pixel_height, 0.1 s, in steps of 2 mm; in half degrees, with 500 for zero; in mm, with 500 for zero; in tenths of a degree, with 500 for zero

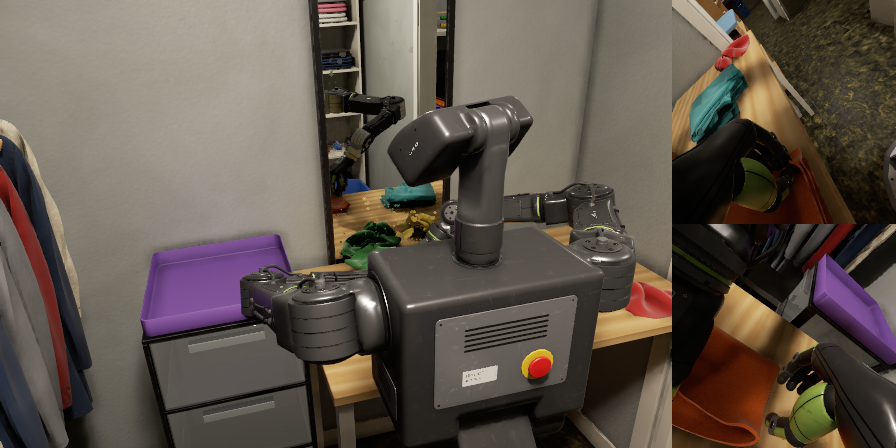R 160 680 1118, 0 100 0, -99 0 -13, 36, tips 15 21 124, 21 72 125, 4 72 125, -13 73 122, -28 75 109. L 208 755 964, -2 100 0, -97 -2 -25, 4, tips 16 -45 118, 20 -62 124, 4 -65 123, -12 -67 122, -27 -68 109. Base. Camera 1580, -2 40 92, 100 6 0

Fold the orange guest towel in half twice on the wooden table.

R418292447500500500500t500500500i500500500m500500500r500500500l500500500 L444352413500500500496t502487494i500513496m500507498r500505500l500505500 B500500500
